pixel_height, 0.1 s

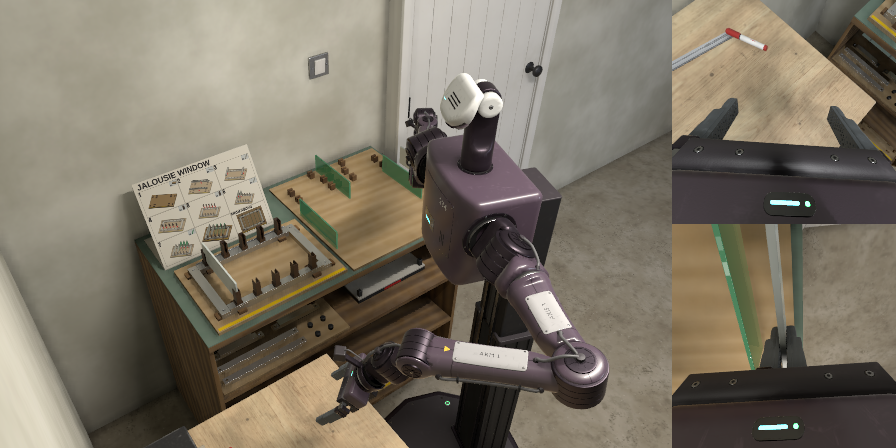R 293 1326 1976, 0 100 0, 81 0 58, 6. L -36 1159 829, -62 77 17, 26 0 96, 110. Base. Camera 1425, -1 63 78, 100 2 0

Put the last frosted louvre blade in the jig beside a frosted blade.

R419165102500500500494 L329396266500500500500 B500500500
